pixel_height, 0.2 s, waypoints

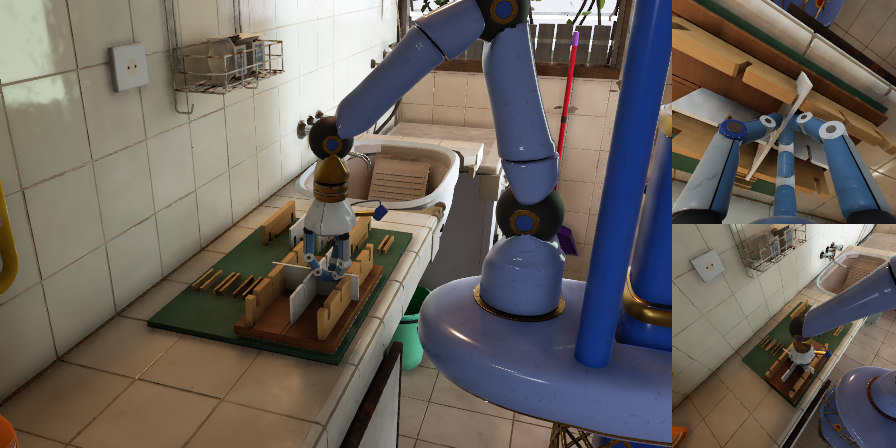R -12 513 998, -1 100 2, -36 1 -93, 0, tips 0 -10 146, 6 5 144, -3 5 145. Base. Camera 592, 0 38 92, 100 0 0

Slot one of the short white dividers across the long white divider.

R329272080500500500504t500498500i501501500m499500500 B500500500
